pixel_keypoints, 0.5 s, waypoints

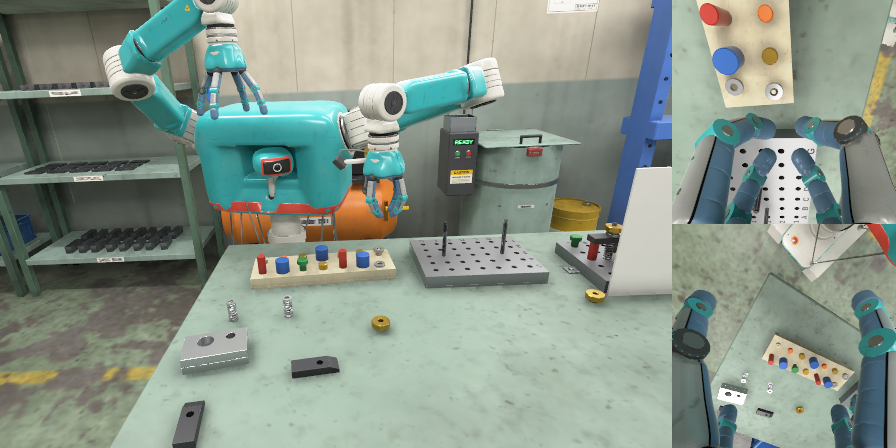R -221 -241 845, 4 93 36, 97 4 -22, 126, tips 0 -73 123, 72 0 123, 0 72 123, -72 0 123. L 102 -29 825, 7 93 36, -71 -21 67, 26, tips 0 21 123, 18 0 122, 0 -18 122, -18 0 122. Base. Camera 395, -4 -93 -36

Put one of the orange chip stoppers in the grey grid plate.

R387237500 L500418493493499495513507494t500501501i504500501m500496501r496500501 B500500500
